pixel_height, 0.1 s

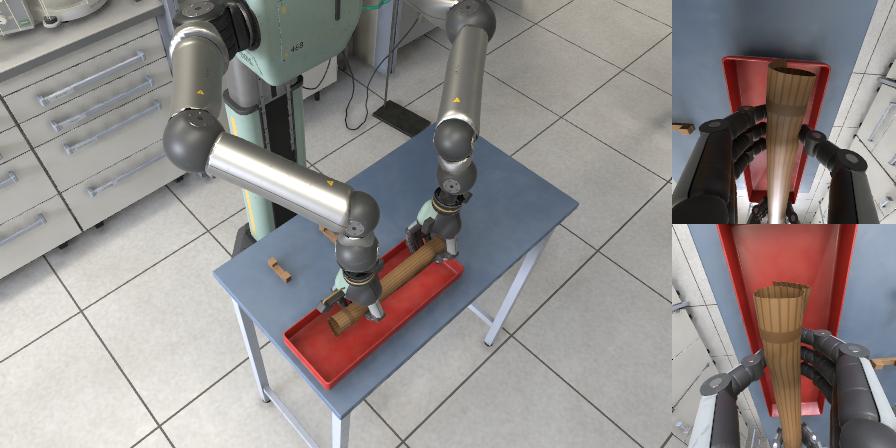R 56 1007 550, 7 99 7, -66 -1 75, 28, tips 0 -23 144, 23 22 146, 0 22 147, -23 23 147. L 211 1004 687, -8 99 -7, 66 0 -75, 30, tips 0 23 145, 23 -21 146, 0 -25 147, -23 -25 147. Base. Camera 1112, 0 80 60, 100 0 0

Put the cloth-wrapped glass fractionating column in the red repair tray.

R353318099500500500485t500513496i500494498m500493498r500491497 L423261102499500500485t500487496i500506498m500508498r500508498 B500500500
